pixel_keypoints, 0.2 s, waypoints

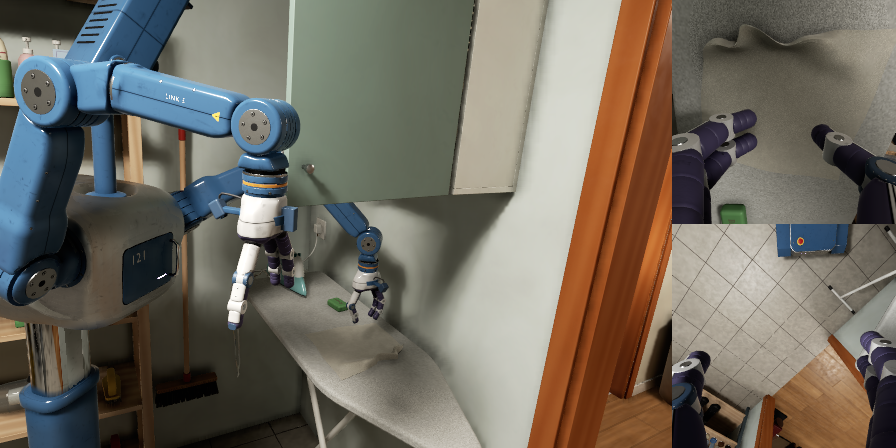R -105 100 643, -7 96 26, 29 -23 93, 126, tips 0 -75 146, 12 74 147, -12 74 147. L 86 273 1357, -5 96 27, -83 11 -55, 48, tips 0 33 146, 12 -32 147, -12 -32 147. Camera 1601, 7 -96 -26

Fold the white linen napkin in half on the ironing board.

R428482500400637500446578500 L528579508513636510536632505t500500500i500499500m500500500
